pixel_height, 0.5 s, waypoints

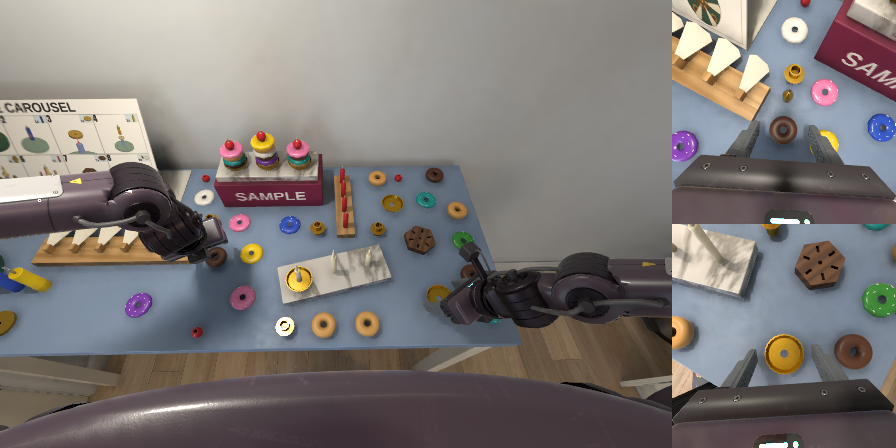R 233 604 218, -24 91 35, 82 0 57, 76. L -291 564 320, -17 91 38, 91 0 41, 68. Base. Head -2 56. Camera 633, 0 83 56, 100 0 0

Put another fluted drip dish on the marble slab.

R440297015499500500500 L205244069 B500500500
